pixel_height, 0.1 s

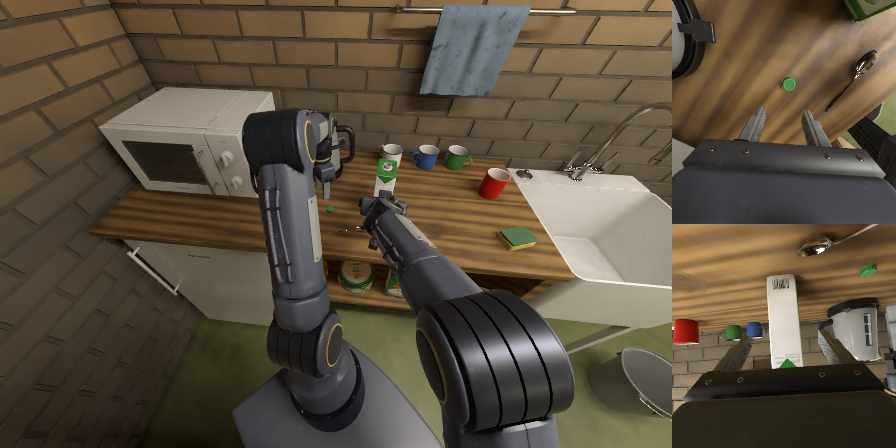R 139 481 519, 18 54 82, -98 -1 21, 97. L -46 517 616, 0 100 0, 45 0 -90, 52. Camera 617, 0 74 67, 100 0 0

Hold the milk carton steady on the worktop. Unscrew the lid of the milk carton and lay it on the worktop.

R381201143500500500500 L319187110500500500500
